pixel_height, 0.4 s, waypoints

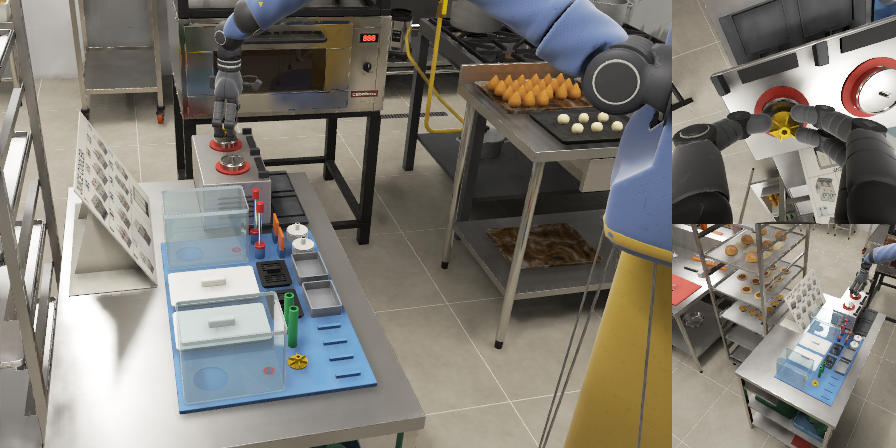R -241 813 1812, -2 100 -3, -8 -3 -100, 24, tips 0 -26 159, 15 17 160, -15 25 161. Base. Camera 1000, 3 51 86, 100 -6 0

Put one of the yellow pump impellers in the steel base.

R228134181500500500485t500504498i500500500m500492496 B500500500
